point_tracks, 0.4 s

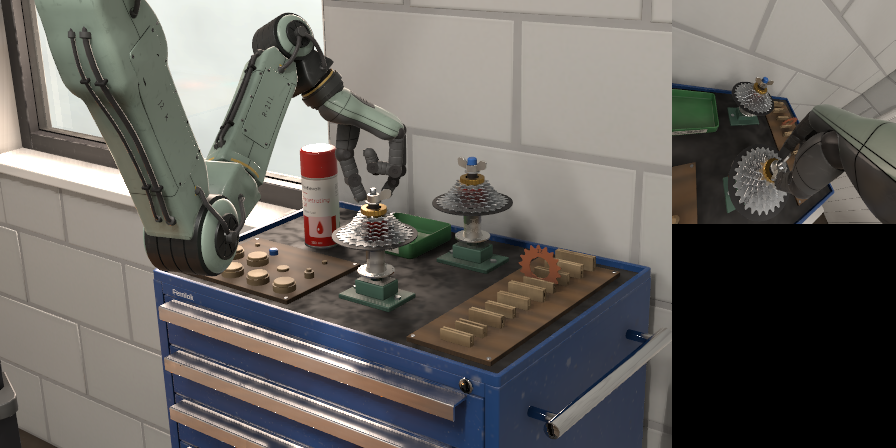R 58 -54 1628, 5 94 33, 100 -7 5, 11, tips 12 35 148, 21 76 149, 8 53 87, -13 49 78. Base. Camera 656, -5 -94 -33
0: (370.2, 109.3, 1.588)
1: (363.0, 187.7, 1.627)
2: (383.2, 186.3, 1.629)
3: (0.012, 0.035, 0.148)
4: (0.021, 0.076, 0.149)
5: (0.008, 0.053, 0.087)
6: (-0.013, 0.049, 0.078)
base: (0.000, 0.000, 0.000)

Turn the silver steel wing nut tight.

0: (369.2, 109.3, 1.589)
1: (362.6, 188.4, 1.624)
2: (381.5, 185.8, 1.632)
3: (0.019, 0.036, 0.149)
4: (0.020, 0.077, 0.150)
